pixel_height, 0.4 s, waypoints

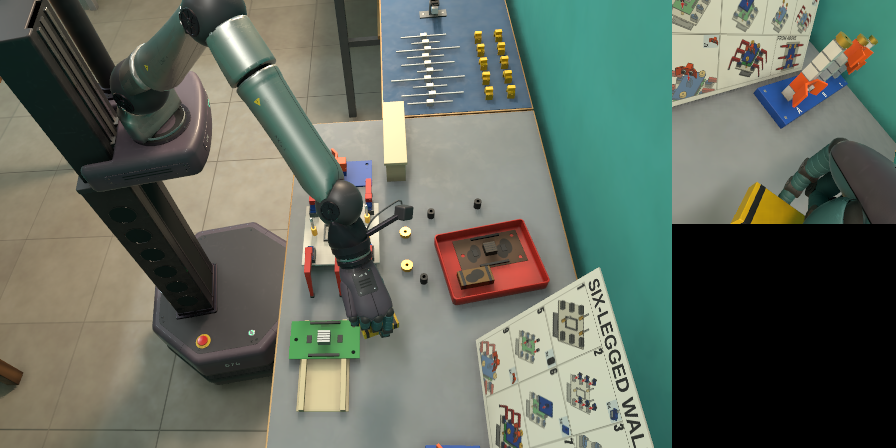R -27 873 402, -2 100 -5, 32 -4 -95, 17, tips 15 25 124, 15 69 125, 7 45 63, -10 43 55, -22 41 51. Base. Camera 972, -9 81 58, 99 12 0

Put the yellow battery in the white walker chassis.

R348242125494527503485t501512497i502487497m500500501r500499500l501500501 B500500500
